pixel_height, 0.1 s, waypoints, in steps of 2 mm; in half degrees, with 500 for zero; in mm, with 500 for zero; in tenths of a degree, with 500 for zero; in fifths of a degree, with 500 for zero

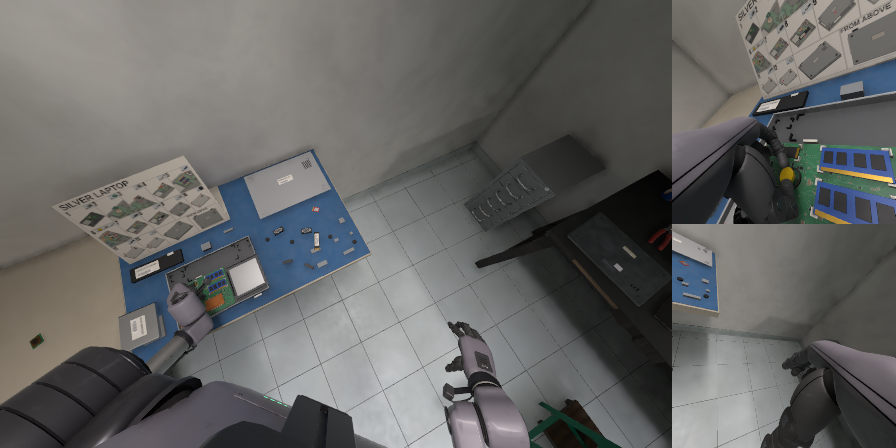R 335 733 -96, 0 100 0, 32 0 95, 96, tips 15 -12 123, 26 105 124, 5 106 125, -16 106 122, -40 102 103. L -526 881 65, -2 100 3, 94 3 -35, 7, tips 16 -29 109, 22 -58 110, 5 -43 68, -12 -41 59, -27 -39 54. Base. Head 19 69. Camera 1709, 0 93 36, 100 0 0

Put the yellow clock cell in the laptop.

R451346488500500500500 L197292408500499500493t500495498i500504498m500499499r500500500l500500500 B500500500
